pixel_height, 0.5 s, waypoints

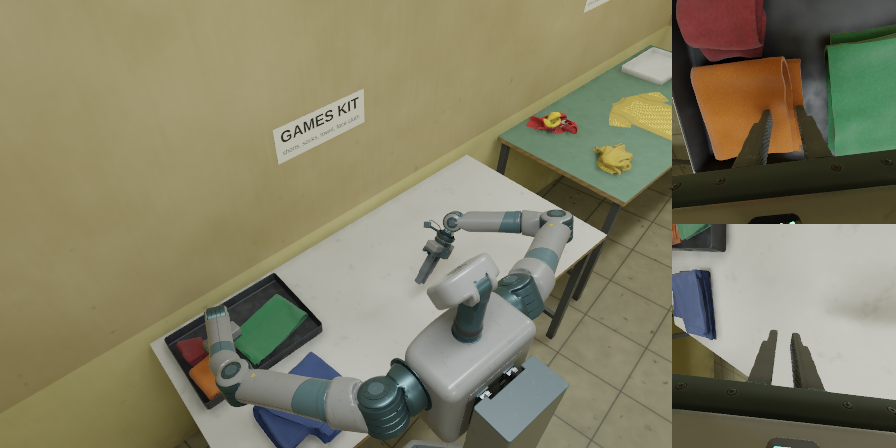R 232 1478 1201, -46 81 -37, 63 59 50, 20. L -486 1594 945, -6 100 -6, 68 9 73, 36. Base. Camera 1625, -4 70 72, 100 6 0

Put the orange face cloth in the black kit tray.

R420279147 L226363030500500500490 B500500500
